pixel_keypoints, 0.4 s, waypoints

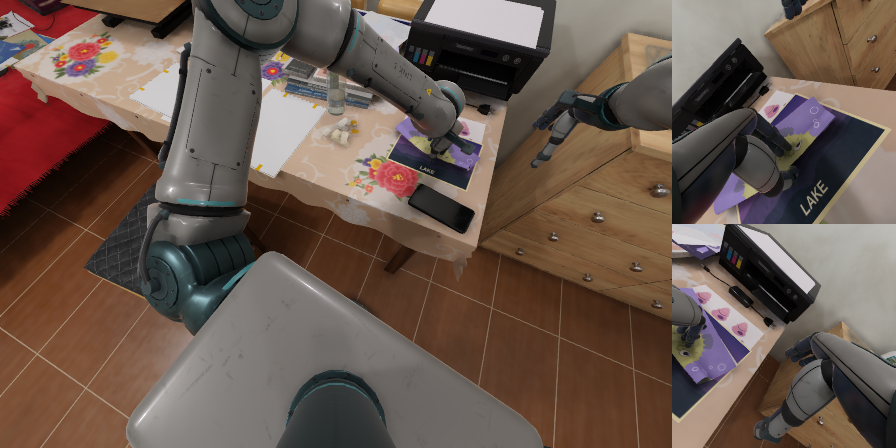R 435 -177 499, 0 41 91, 37 -84 39, 93, tips 15 -10 122, 21 103 119, 4 105 123, -13 106 119, -29 102 98. L 276 -192 630, 3 41 91, -70 66 -27, 22, tips 14 -27 122, 21 -64 123, 4 -65 123, -13 -64 119, -27 -66 108. Camera 1266, 0 -42 -91

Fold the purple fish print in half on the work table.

R757297503699405502701349503t500500500i500499500m500500500r500499501l499499500 L618343507596400511601394501t504471490i500515496m500509497r500506500l500506500
